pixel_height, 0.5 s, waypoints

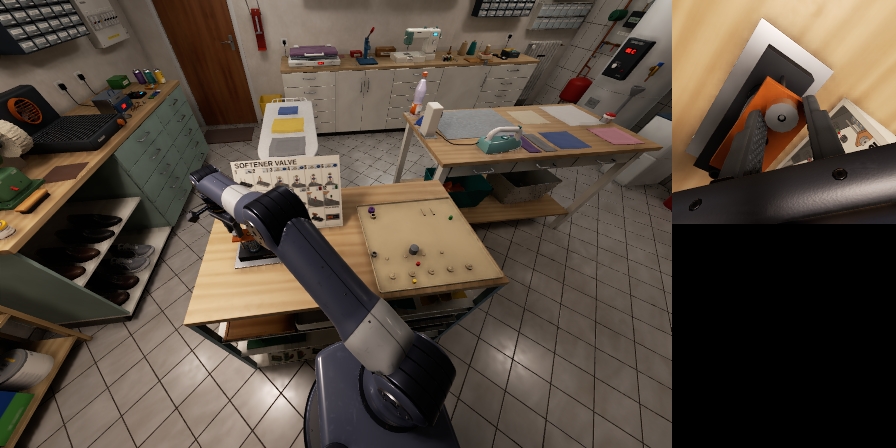R -351 608 497, 0 100 0, -87 0 49, 34. Base. Head -8 49. Camera 754, 0 75 66, 100 0 0

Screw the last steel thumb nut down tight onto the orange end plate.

R234231146500433500500 E499500
